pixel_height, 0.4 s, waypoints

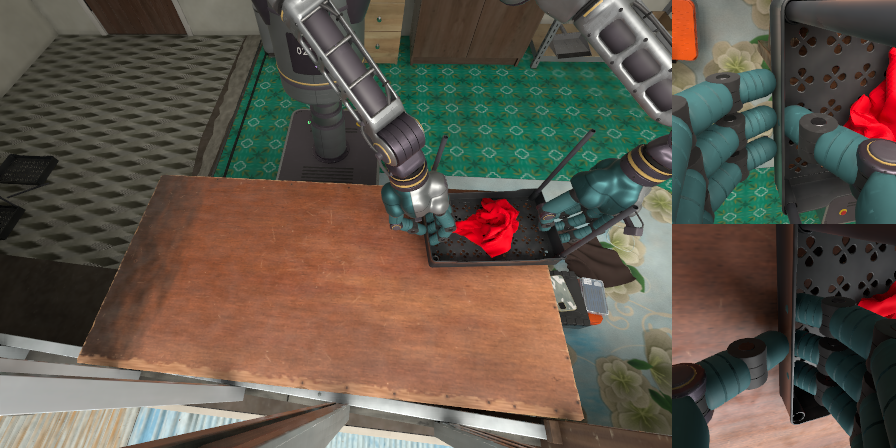R 204 767 399, 32 95 -5, 95 -32 0, 0, tips 0 -10 226, 37 14 233, 0 15 233, -37 15 233. L 544 769 401, -24 97 -1, -97 -24 0, 1, tips 0 9 229, 37 -20 233, 0 -19 234, -37 -20 233. Camera 803, -5 88 48, 100 5 0

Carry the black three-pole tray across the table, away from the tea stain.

R423227034500500500501t500512495i500491497m500490497r500489496 L549224034500500500499t500483491i500510497m500513496r500510497
